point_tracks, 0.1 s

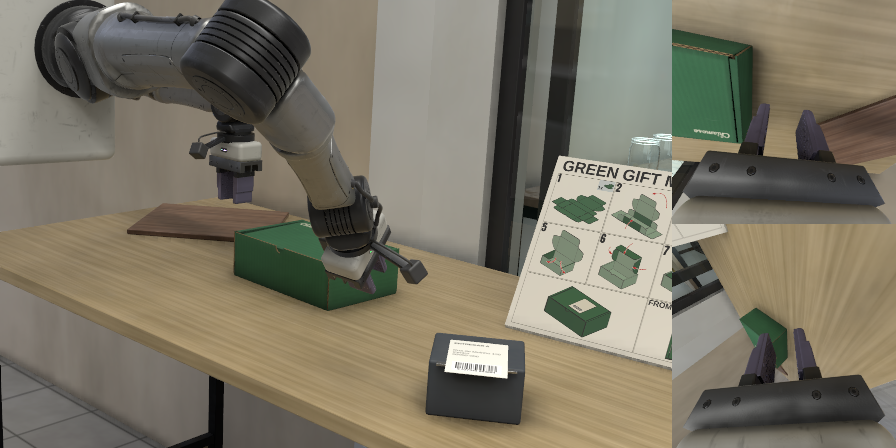R 44 69 1405, 22 53 82, -44 80 -40, 26. L -190 -56 1876, -4 97 23, -69 -20 70, 35. Base. Camera 532, 4 -97 -24
0: (348.5, 227.5, 1.306)
1: (373.1, 258.9, 1.414)
2: (359.0, 285.7, 1.395)
10: (235.1, 129.9, 1.848)
11: (225.0, 190.8, 1.896)
12: (243.0, 196.0, 1.857)
base: (0.000, 0.000, 0.000)

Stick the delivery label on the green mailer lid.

0: (362.2, 248.4, 1.256)
1: (387.5, 267.3, 1.368)
2: (375.4, 297.4, 1.354)
10: (235.2, 129.7, 1.849)
11: (225.0, 190.5, 1.897)
12: (243.1, 195.7, 1.858)
